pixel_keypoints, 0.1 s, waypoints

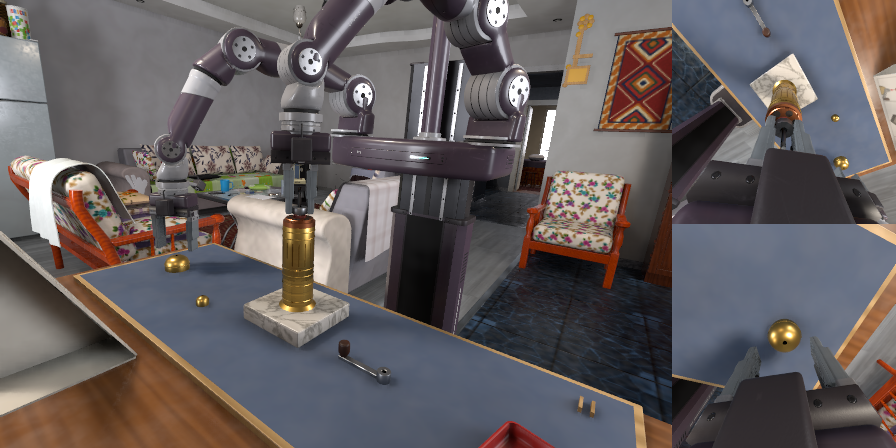R -383 47 832, -5 97 24, -99 -8 13, 72. L -63 -31 593, -4 97 25, -99 -1 -15, 25. Base. Camera 344, 5 -97 -25

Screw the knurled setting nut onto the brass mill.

R338454499359530501324525499 L464364499454469521472474476 B500500500
